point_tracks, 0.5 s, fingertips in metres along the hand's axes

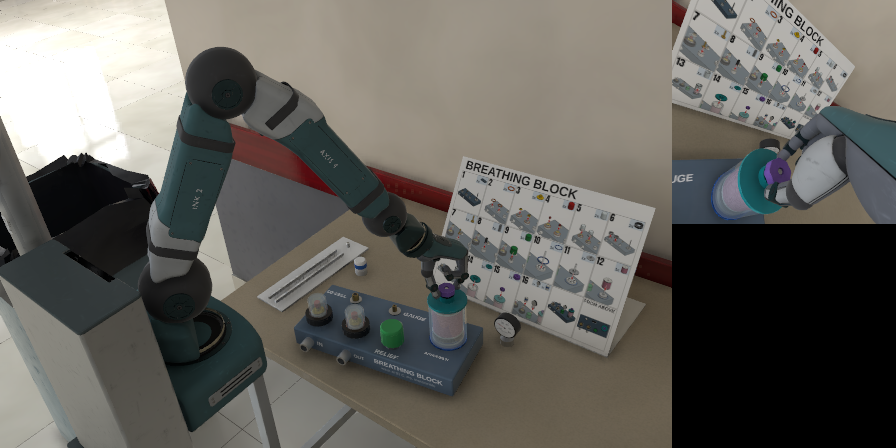R 209 118 1283, 12 83 54, 94 -27 20, 17, tips 10 24 125, 15 67 125, 7 44 70. Base. Camera 996, -12 -83 -54
0: (443.1, 233.2, 1.219)
1: (436.6, 288.4, 1.280)
2: (454.2, 282.9, 1.287)
3 thumb: (0.010, 0.024, 0.125)
4 index: (0.015, 0.067, 0.125)
5 middle: (0.007, 0.044, 0.070)
base: (0.000, 0.000, 0.000)

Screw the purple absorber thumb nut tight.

0: (443.5, 233.5, 1.217)
1: (437.8, 288.6, 1.278)
2: (454.0, 283.6, 1.284)
3 thumb: (-0.003, 0.029, 0.124)
4 index: (0.033, 0.065, 0.125)
